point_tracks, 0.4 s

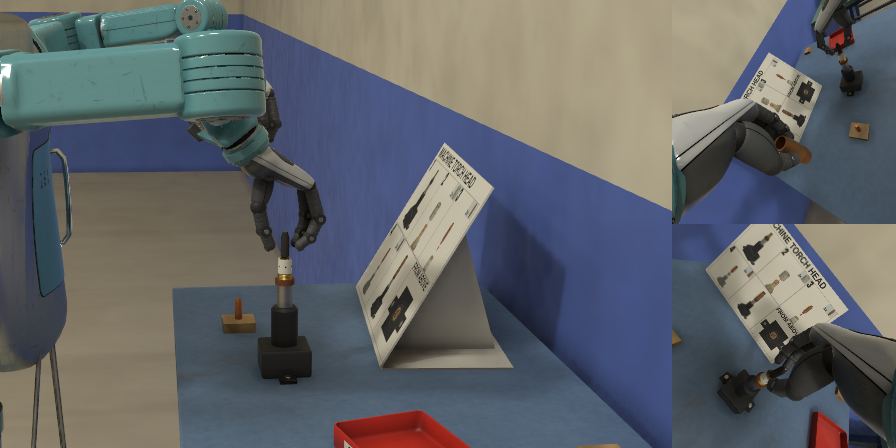R -71 22 1542, -2 98 22, 93 -6 37, 25, tips 16 27 124, 24 67 125, 6 67 125. L -142 -138 1845, -1 98 22, -87 -12 48, 18, tips 15 -30 124, 24 -63 125, 6 -63 124. Base. Camera 545, 2 -98 -22
0: (284.7, 153.0, 1.516)
1: (267.8, 240.2, 1.534)
2: (298.8, 238.1, 1.551)
3: (0.016, 0.027, 0.124)
4: (0.024, 0.067, 0.125)
5: (0.006, 0.067, 0.125)
10: (248.2, 66.1, 1.819)
11: (239.0, 138.4, 1.854)
12: (258.3, 140.3, 1.836)
13: (0.015, -0.030, 0.124)
14: (0.024, -0.063, 0.125)
15: (0.006, -0.063, 0.124)
base: (0.000, 0.000, 0.000)

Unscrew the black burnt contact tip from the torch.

0: (284.7, 153.3, 1.517)
1: (269.8, 237.5, 1.553)
2: (298.3, 241.5, 1.533)
4: (0.024, 0.066, 0.125)
10: (248.1, 66.1, 1.819)
11: (242.7, 138.8, 1.851)
12: (254.4, 140.0, 1.840)
13: (0.017, -0.055, 0.115)
14: (0.021, -0.049, 0.120)
15: (0.006, -0.050, 0.118)
